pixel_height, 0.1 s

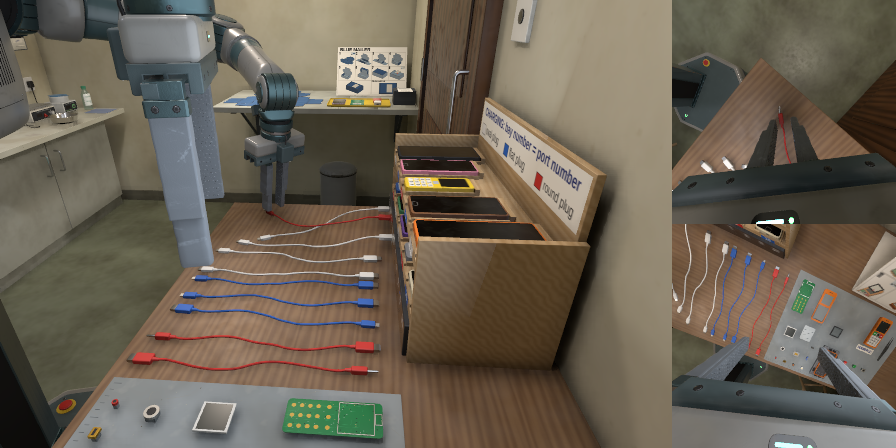R -124 163 346, 0 100 0, 18 0 -98, 128. L -148 384 875, -12 99 12, 71 0 70, 26. Camera 416, 0 45 89, 100 0 0

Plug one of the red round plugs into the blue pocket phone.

R204213253500500500500 L271204026
